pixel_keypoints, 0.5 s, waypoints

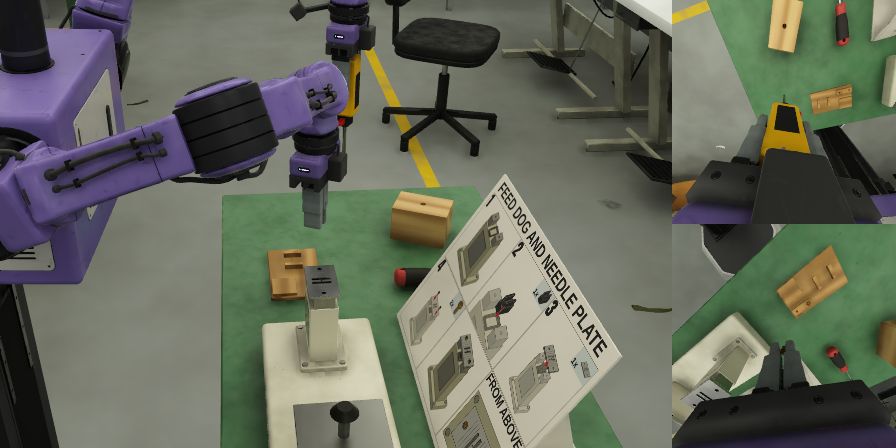R -33 -10 1236, -2 85 52, 33 -48 81, 8. L 18 -244 1404, -3 85 52, -32 49 -81, 46. Base. Camera 812, 2 -86 -52

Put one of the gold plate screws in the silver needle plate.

R485403387481522394486511392 L511196499504303502513286497
